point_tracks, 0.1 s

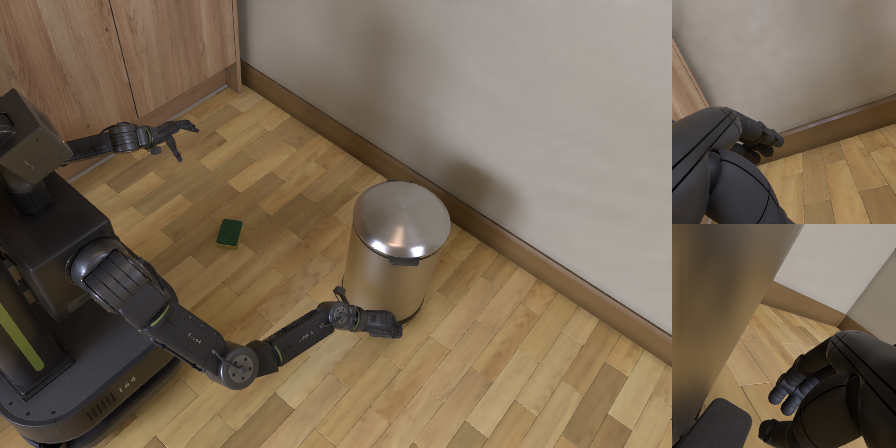R 133 271 1591, 27 41 87, 96 -14 -23, 12, tips 12 27 105, 18 52 105, 3 52 105, -10 52 102, -23 54 92. L -428 -230 1705, 44 42 80, -40 88 -24, 81, tips 13 10 103, 18 -89 104, 3 -90 105, -11 -90 102, -24 -88 86. Camera 1518, 8 -61 -79
0: (374.8, 311.1, 1.486)
1: (378.5, 324.5, 1.594)
2: (390.3, 323.2, 1.587)
3: (0.012, 0.027, 0.105)
4: (0.018, 0.052, 0.105)
5: (0.003, 0.052, 0.105)
6: (-0.010, 0.052, 0.102)
7: (-0.023, 0.054, 0.092)
10: (158.2, 120.0, 1.609)
11: (178.2, 158.2, 1.692)
12: (194.4, 128.5, 1.717)
13: (0.013, 0.010, 0.103)
14: (0.018, -0.089, 0.104)
15: (0.003, -0.090, 0.105)
16: (-0.011, -0.090, 0.102)
17: (-0.024, -0.088, 0.086)

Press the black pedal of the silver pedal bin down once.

0: (375.4, 312.6, 1.511)
1: (378.9, 325.8, 1.619)
2: (390.6, 324.5, 1.611)
3: (0.013, 0.027, 0.105)
10: (158.4, 120.2, 1.610)
11: (178.3, 158.3, 1.693)
12: (194.5, 128.7, 1.718)
